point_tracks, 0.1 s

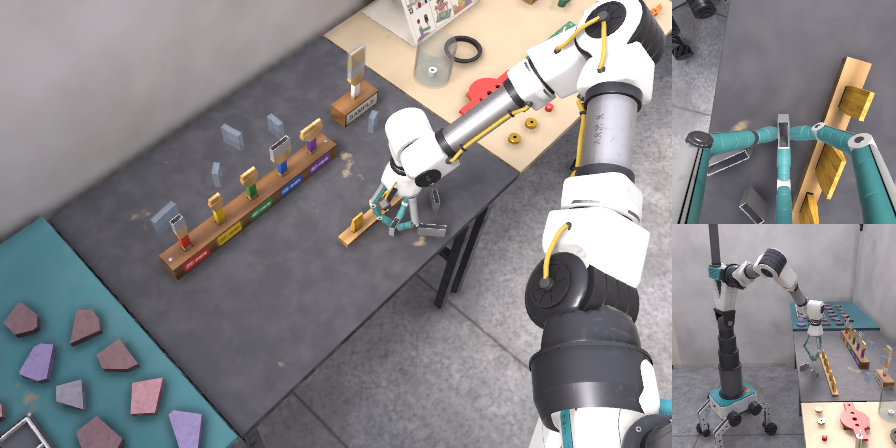R 132 -5 1358, 0 53 85, -50 -73 46, 11, tips 0 -13 199, 10 6 199, -9 5 199. Base. Camera 1188, 0 -54 -84
0: (400.5, 188.9, 1.257)
1: (399.3, 225.8, 1.351)
2: (391.7, 215.5, 1.366)
3: (0.000, -0.013, 0.199)
4: (0.010, 0.006, 0.199)
5: (-0.009, 0.005, 0.199)
base: (0.000, 0.000, 0.000)

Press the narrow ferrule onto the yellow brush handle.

0: (384.3, 175.4, 1.224)
1: (382.9, 212.5, 1.321)
2: (378.1, 205.6, 1.330)
3: (0.000, -0.009, 0.197)
4: (0.005, 0.003, 0.197)
5: (-0.004, 0.003, 0.197)
